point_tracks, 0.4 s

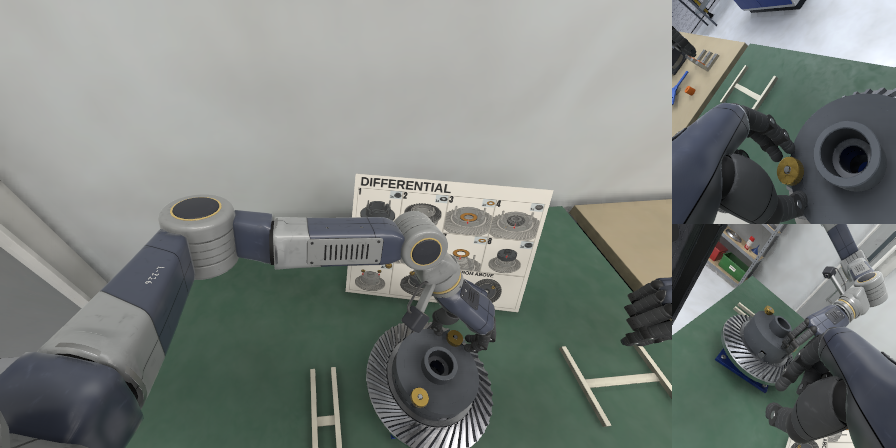R 466 179 479, -33 65 68, -94 -14 -32, 5, tips 15 32 124, 16 61 125, 7 43 74, -10 41 66, -21 39 60. L 216 204 561, 0 67 75, -92 -29 26, 39, tips 15 -20 124, 24 -74 126, 6 -73 125, -10 -41 62, -22 -39 56. Base. Camera 704, 0 -67 -74
0: (729.0, 301.5, 0.397)
1: (641.0, 338.7, 0.483)
2: (631.0, 338.5, 0.475)
3: (0.015, 0.032, 0.124)
4: (0.016, 0.061, 0.125)
5: (0.007, 0.043, 0.074)
6: (-0.010, 0.041, 0.066)
7: (-0.021, 0.039, 0.060)
10: (476.4, 304.1, 0.472)
11: (437.5, 329.0, 0.569)
12: (470.6, 341.4, 0.553)
13: (0.015, -0.020, 0.124)
14: (0.024, -0.074, 0.126)
15: (0.006, -0.073, 0.125)
16: (-0.010, -0.041, 0.062)
17: (-0.022, -0.039, 0.056)
base: (0.000, 0.000, 0.000)

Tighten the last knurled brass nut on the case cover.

0: (729.5, 301.7, 0.397)
1: (641.5, 338.9, 0.483)
2: (631.4, 338.7, 0.475)
4: (0.015, 0.061, 0.125)
5: (0.007, 0.043, 0.075)
10: (477.4, 303.8, 0.470)
11: (438.8, 332.2, 0.563)
12: (471.6, 338.8, 0.555)
14: (0.024, -0.074, 0.125)
16: (-0.010, -0.041, 0.065)
17: (-0.022, -0.039, 0.059)
